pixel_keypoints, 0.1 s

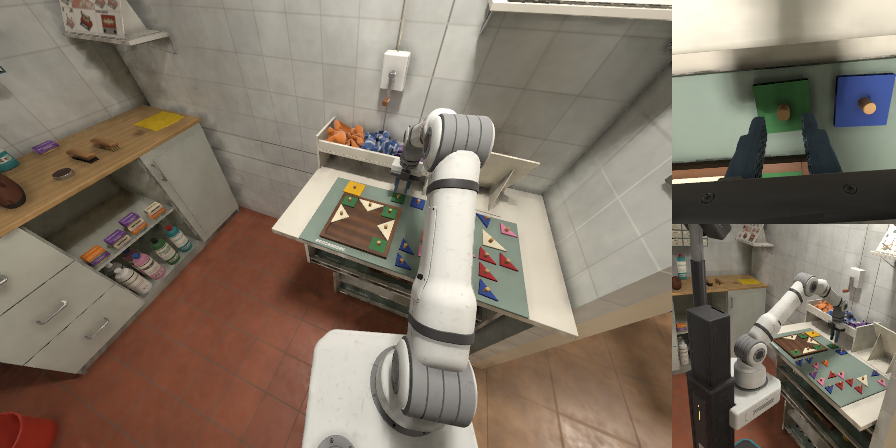R 263 -139 905, 0 65 76, 92 29 -25, 29. Base. Camera 662, 0 -65 -76

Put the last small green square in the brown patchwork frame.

R570412507 B500500500
